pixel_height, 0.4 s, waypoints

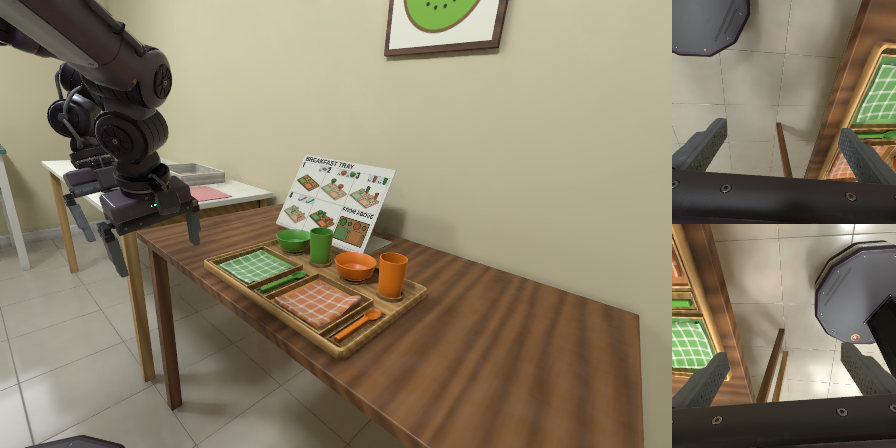R -281 234 502, -7 96 28, -63 17 -75, 110. L -417 234 623, 30 95 -3, 63 -17 76, 110. Base. Camera 415, 2 31 95, 100 -7 0

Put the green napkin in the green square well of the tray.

R157251183501501499500 L121223183501500499500
